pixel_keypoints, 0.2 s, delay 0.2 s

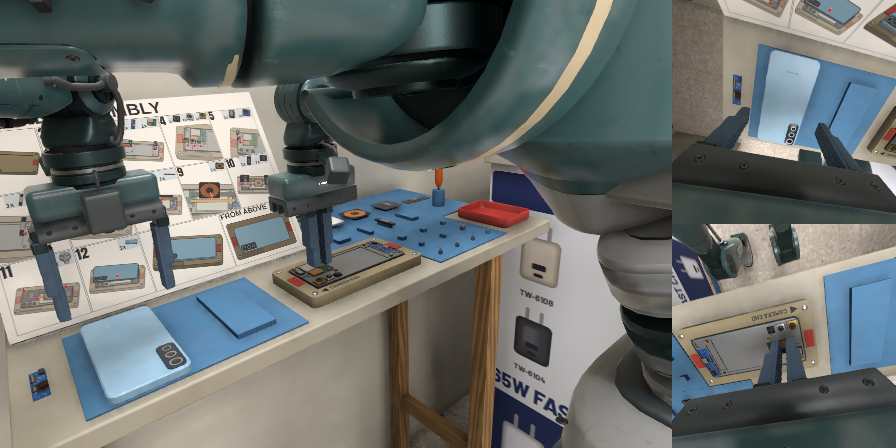R -23 44 599, 7 95 31, -79 24 -56, 8. L -232 71 460, 6 95 31, 79 -23 56, 92. Base. Camera 271, -6 -95 -31

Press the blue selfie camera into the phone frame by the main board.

R465428488479551487465559491 L256433500
